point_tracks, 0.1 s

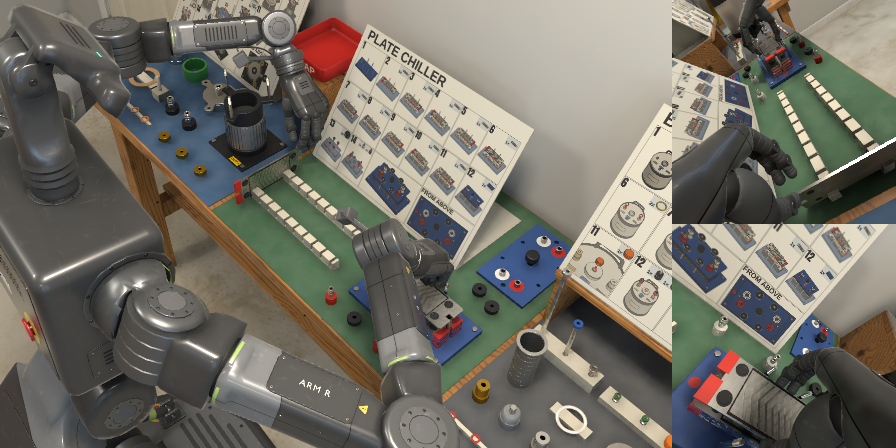R 137 106 1280, 0 67 74, 75 -49 44, 55, tips 15 11 125, 24 80 126, 7 81 125, -10 43 56, -22 42 51. L -77 -171 1516, -10 73 67, -65 -56 51, 14, tips 15 -33 124, 24 -61 126, 6 -62 125, -10 -40 66, -21 -39 60. Base. Camera 1103, 0 -67 -75
0: (420.8, 238.7, 1.191)
1: (399.5, 296.0, 1.263)
2: (430.1, 273.2, 1.296)
3: (0.015, 0.011, 0.125)
4: (0.024, 0.080, 0.126)
5: (0.007, 0.081, 0.125)
6: (-0.010, 0.043, 0.056)
7: (-0.022, 0.042, 0.051)
10: (301.7, 88.6, 1.435)
11: (292.1, 134.6, 1.524)
12: (302.6, 143.0, 1.507)
13: (0.015, -0.033, 0.124)
14: (0.024, -0.061, 0.126)
15: (0.006, -0.062, 0.125)
16: (-0.010, -0.040, 0.066)
17: (-0.021, -0.039, 0.060)
base: (0.000, 0.000, 0.000)

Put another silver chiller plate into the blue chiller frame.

0: (421.4, 238.3, 1.189)
1: (403.2, 293.3, 1.265)
2: (427.7, 275.0, 1.291)
3: (0.015, 0.023, 0.124)
4: (0.023, 0.075, 0.125)
5: (0.006, 0.075, 0.124)
6: (-0.010, 0.042, 0.056)
7: (-0.021, 0.042, 0.051)
10: (301.6, 88.6, 1.435)
11: (292.0, 134.6, 1.524)
12: (302.5, 143.0, 1.507)
13: (0.015, -0.032, 0.124)
14: (0.024, -0.060, 0.126)
15: (0.006, -0.061, 0.126)
16: (-0.010, -0.041, 0.066)
